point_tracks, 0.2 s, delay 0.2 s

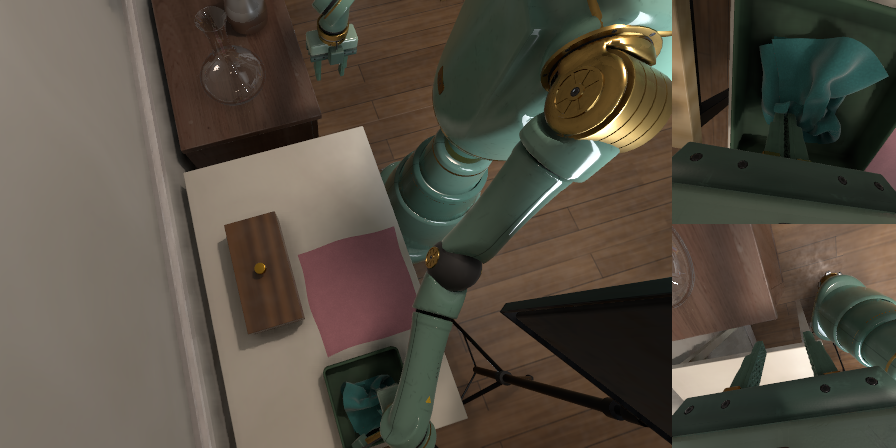R -16 -387 924, -6 30 95, 96 -25 14, 50. L 118 409 807, -1 30 95, -27 -92 29, 3. Base. Camera 1738, 0 -28 -96
0: (331.2, 33.9, 0.810)
1: (315.4, 73.9, 0.919)
2: (341.9, 68.6, 0.929)
10: (397.5, 418.3, 0.693)
11: (386.4, 401.3, 0.810)
12: (389.6, 412.4, 0.804)
base: (0.000, 0.000, 0.000)

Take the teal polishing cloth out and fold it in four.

0: (331.2, 33.7, 0.810)
1: (315.4, 73.7, 0.919)
2: (341.9, 68.5, 0.929)
10: (399.8, 411.4, 0.657)
11: (387.2, 398.8, 0.773)
12: (391.1, 411.7, 0.764)
